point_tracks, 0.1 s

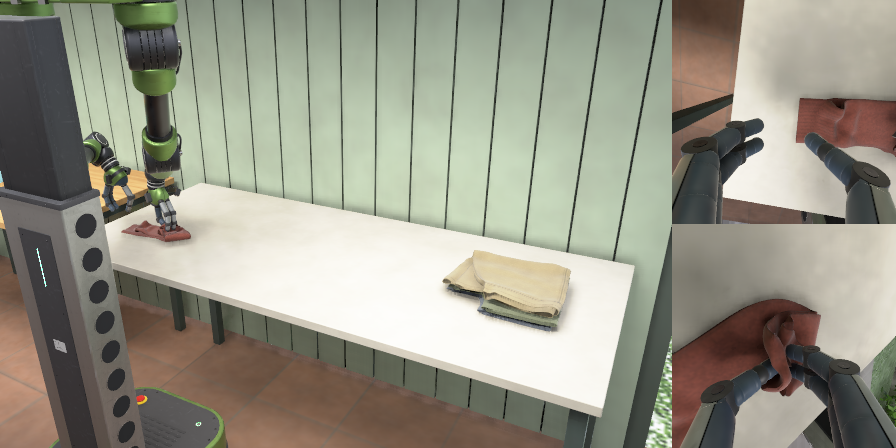R -586 11 2086, 33 94 -4, 62 -25 -74, 3, tips 0 -10 143, 12 10 147, -12 10 147. L -779 -62 2156, 2 92 39, 93 12 -33, 44, tips 0 31 145, 12 -30 147, -12 -29 147. Base. Camera 856, -2 -92 -39
0: (156.7, 193.8, 2.091)
1: (166.3, 226.9, 2.095)
2: (169.0, 225.3, 2.078)
3: (0.000, -0.010, 0.143)
4: (0.012, 0.010, 0.147)
5: (-0.012, 0.010, 0.147)
10: (114.3, 174.4, 2.109)
11: (127.0, 206.9, 2.146)
12: (112.7, 204.9, 2.167)
13: (0.000, 0.031, 0.145)
14: (0.012, -0.030, 0.147)
15: (-0.012, -0.029, 0.147)
base: (0.000, 0.000, 0.000)

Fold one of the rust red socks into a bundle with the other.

0: (154.7, 193.9, 2.081)
1: (164.2, 227.2, 2.105)
2: (169.6, 225.0, 2.072)
3: (0.000, -0.024, 0.146)
4: (0.012, 0.022, 0.147)
5: (-0.012, 0.022, 0.147)
10: (114.3, 174.4, 2.109)
11: (127.0, 206.9, 2.145)
12: (112.6, 204.9, 2.167)
15: (-0.012, -0.030, 0.147)
